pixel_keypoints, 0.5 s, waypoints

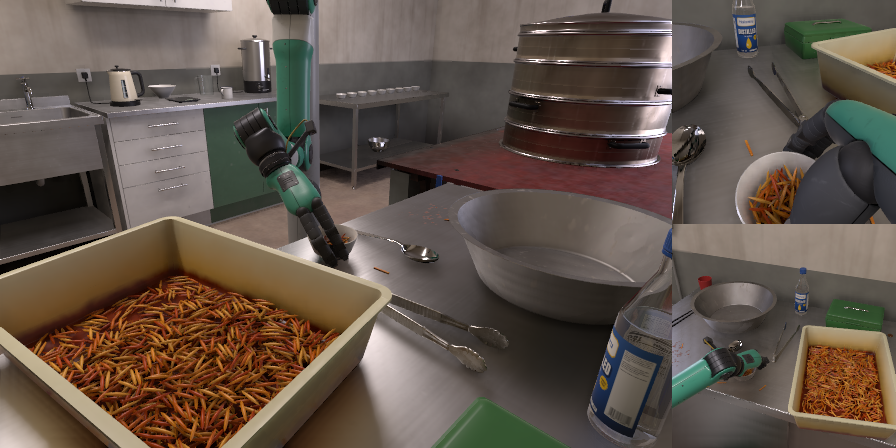R -8 29 840, 48 77 42, 17 39 -91, 111, tips 22 -8 153, 30 123 155, 6 124 154. Camera 390, 1 -92 -39

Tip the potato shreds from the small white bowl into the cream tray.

R463448499491503490500540512t500512500i500492500m500490500
